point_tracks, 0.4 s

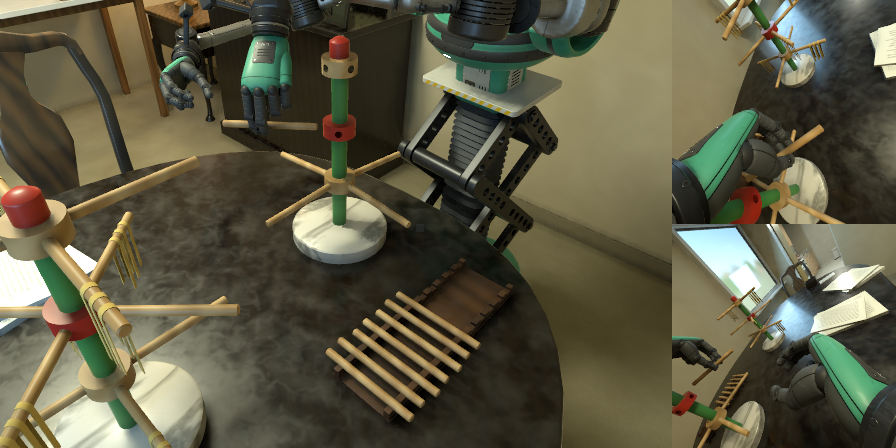R -286 -264 1006, 69 62 -37, -70 43 -57, 30, tips 15 24 124, 24 69 126, 6 69 125, -10 40 67, -21 39 59. L -123 -170 821, 2 72 70, 11 -69 71, 6, tips 15 -36 125, 23 -58 125, 6 -57 126, -10 -42 56, -22 -42 51. Base. Camera 627, 0 -79 -61
0: (164.6, 66.3, 1.051)
1: (207.3, 92.2, 1.021)
2: (186.3, 99.1, 0.992)
3: (0.015, 0.024, 0.124)
4: (0.024, 0.069, 0.126)
5: (0.006, 0.069, 0.125)
6: (-0.010, 0.040, 0.067)
7: (-0.021, 0.039, 0.059)
10: (252.7, 54.3, 0.738)
11: (263.8, 118.3, 0.830)
12: (260.5, 126.8, 0.812)
13: (0.015, -0.036, 0.125)
14: (0.023, -0.058, 0.125)
15: (0.006, -0.057, 0.126)
16: (-0.010, -0.042, 0.056)
17: (-0.022, -0.042, 0.051)
base: (0.000, 0.000, 0.000)

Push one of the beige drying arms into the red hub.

0: (164.7, 66.2, 1.050)
1: (207.3, 92.1, 1.020)
2: (186.5, 99.0, 0.992)
5: (0.006, 0.069, 0.126)
10: (254.0, 58.3, 0.769)
11: (263.9, 119.1, 0.862)
12: (262.0, 125.7, 0.848)
13: (0.016, -0.048, 0.121)
14: (0.022, -0.052, 0.123)
15: (0.006, -0.051, 0.123)
16: (-0.010, -0.043, 0.056)
17: (-0.021, -0.041, 0.051)
